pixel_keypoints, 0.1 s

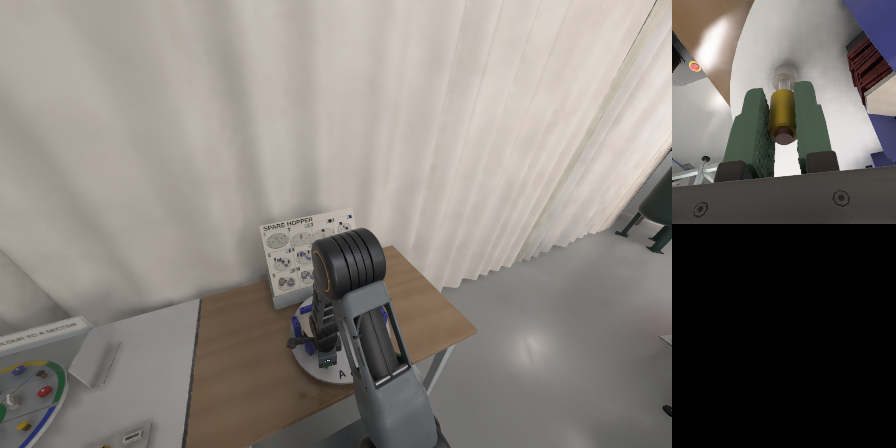R -33 434 720, 0 85 53, -21 -52 83, 17. Base. Camera 1643, 0 -84 -54

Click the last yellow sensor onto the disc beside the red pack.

R488668504490707510489694499 B500500500
